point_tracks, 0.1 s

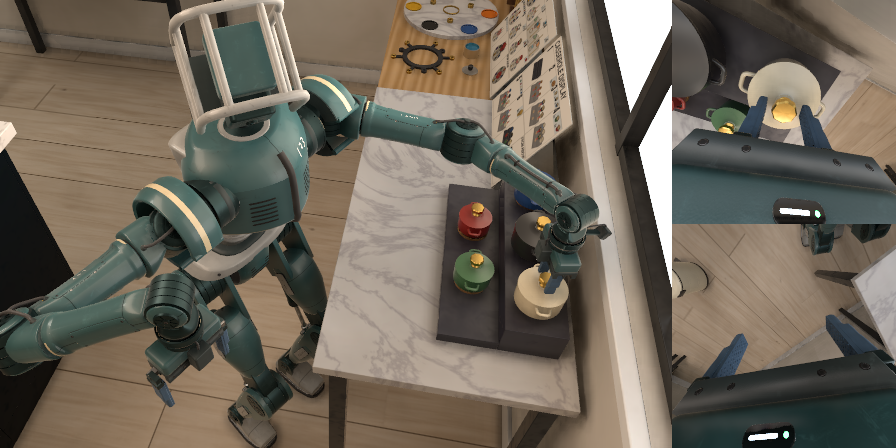R -230 243 971, -1 66 75, 63 -58 52, 110. L 456 118 1277, 0 66 75, 0 75 -66, 46. Base. Camera 1216, 1 -66 -75
0: (181.3, 333.0, 0.881)
1: (164.3, 400.0, 0.937)
2: (223.7, 343.8, 1.004)
10: (562.3, 242.1, 1.186)
11: (549.8, 289.9, 1.255)
12: (542.4, 265.2, 1.298)
base: (0.000, 0.000, 0.000)

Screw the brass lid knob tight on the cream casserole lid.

0: (181.4, 332.6, 0.881)
1: (164.4, 399.7, 0.937)
2: (223.8, 343.5, 1.004)
10: (562.5, 242.0, 1.186)
11: (556.1, 288.6, 1.257)
12: (536.5, 266.3, 1.296)
